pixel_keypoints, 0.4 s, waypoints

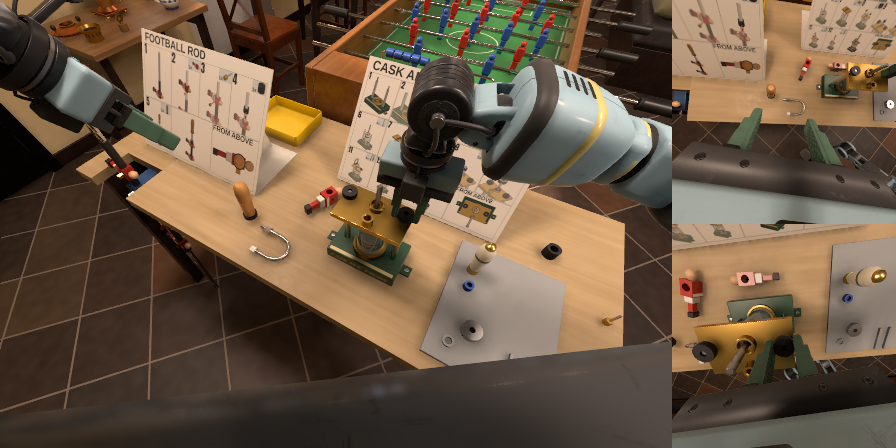R 121 -21 510, 0 58 81, 92 31 -23, 26. L -250 -130 409, 32 20 93, 77 51 -37, 60. Base. Camera 580, 0 -59 -81

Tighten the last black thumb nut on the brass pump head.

R585402498564469508574494488 L212272501335376500304342501 B500500500
